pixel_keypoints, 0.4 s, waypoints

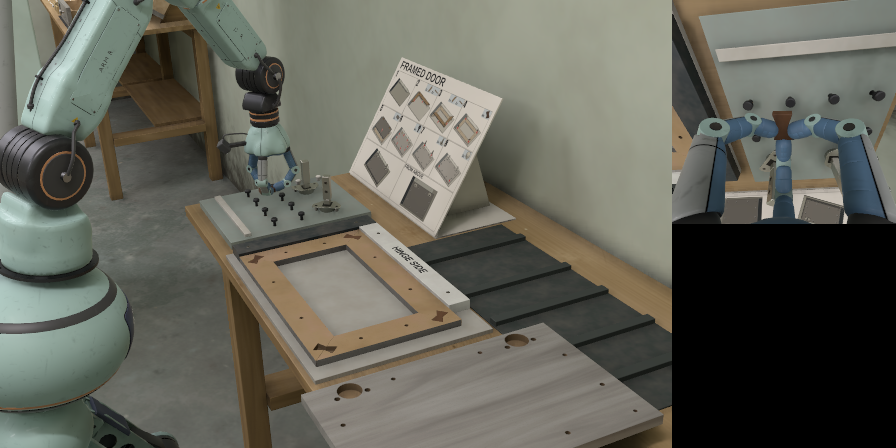R -135 -68 1729, 6 91 41, 20 -42 89, 11, tips 0 -16 132, 11 7 132, -10 5 132. Base. Camera 699, -5 -91 -41

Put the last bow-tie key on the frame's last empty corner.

R429401408433492413437486408t500503498i496497497m503498498 B500500500
